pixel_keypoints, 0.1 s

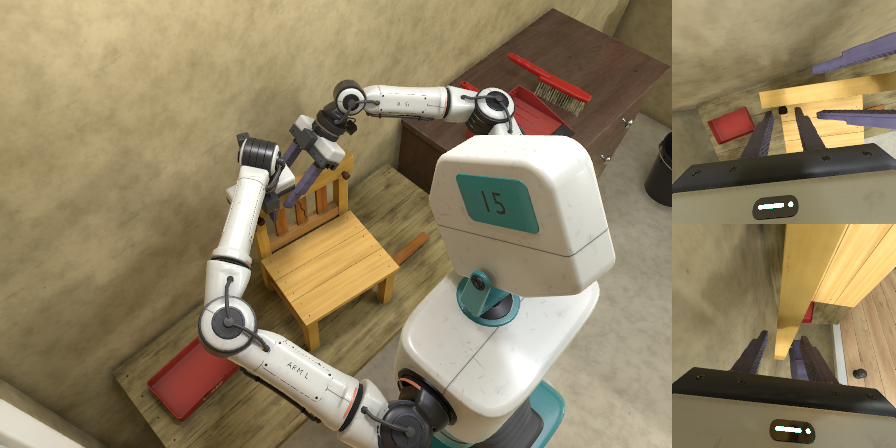R -121 -71 1207, -57 73 36, 56 67 -48, 60. L -160 -7 1179, -10 43 90, 83 -47 31, 40. Base. Camera 1321, -1 -57 -82

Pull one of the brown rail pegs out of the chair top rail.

R472398510434443509451478509 L424458513437486511413505511
